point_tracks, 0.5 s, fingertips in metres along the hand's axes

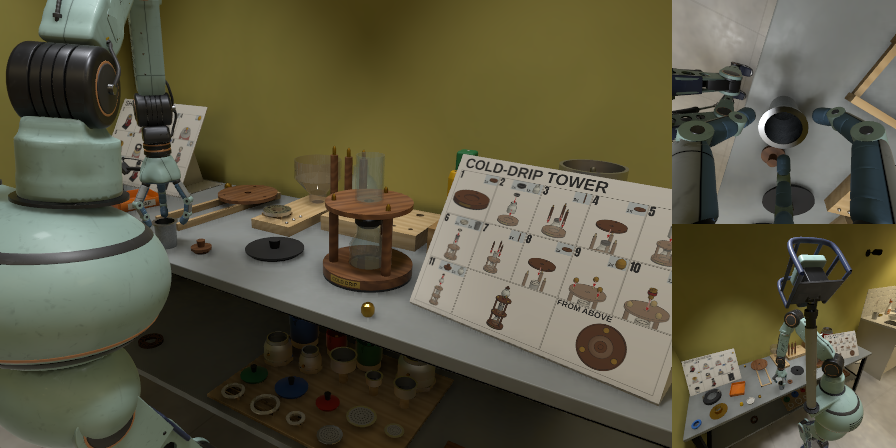R -404 -16 1230, 0 94 34, 64 -26 72, 73, tips 0 -45 147, 38 22 147, -39 22 146. Base. Camera 473, 0 -94 -34
0: (158.5, 166.7, 1.190)
1: (146.4, 221.3, 1.196)
2: (180.9, 211.6, 1.264)
3 thumb: (0.000, -0.045, 0.147)
4 index: (0.038, 0.022, 0.147)
5 middle: (-0.039, 0.022, 0.146)
base: (0.000, 0.000, 0.000)

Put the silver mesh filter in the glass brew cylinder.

0: (158.8, 170.0, 1.192)
1: (147.9, 224.2, 1.201)
2: (180.2, 214.9, 1.264)
3 thumb: (0.000, -0.041, 0.147)
4 index: (0.036, 0.020, 0.147)
5 middle: (-0.035, 0.020, 0.146)
